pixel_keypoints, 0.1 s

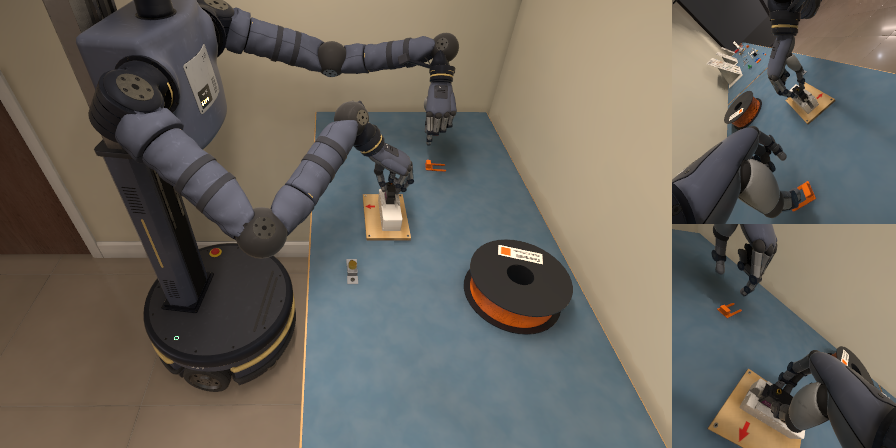R 136 -91 1031, -1 72 69, 100 0 1, 14, tips 16 32 124, 23 61 126, 7 61 125, -10 43 56, -22 41 51. L 252 -243 1145, -1 72 69, 10 -69 72, 28, tips 15 -17 124, 15 -76 125, 6 -43 74, -10 -40 66, -22 -39 59. Base. Camera 729, 1 -72 -69

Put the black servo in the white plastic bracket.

R559384503550446503558446502t503523492i498488496m499489495r500500500l501499501 L599305500590360498591372503t500500500i500500500m500501500r500500500l500500500 B500500500
